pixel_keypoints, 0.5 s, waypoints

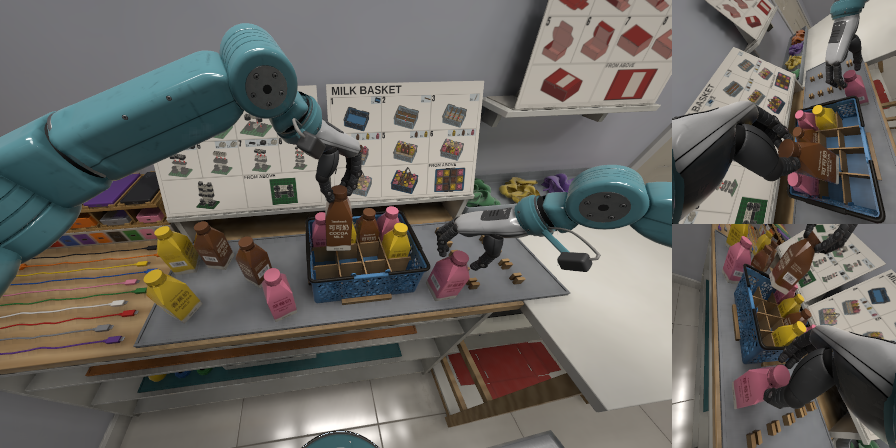R 256 69 464, 0 72 69, -79 -42 45, 46, tips 15 16 125, 21 77 125, 4 77 125. L 5 -60 414, 0 72 70, -73 47 -49, 22, tips 15 -27 124, 23 -65 126, 4 -63 125. Camera 513, 0 -72 -69

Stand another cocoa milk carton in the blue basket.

R648483500641561497605536503t500500500i500500500m500499500 L538346520525449524535441508t504472490i497521492m500509496
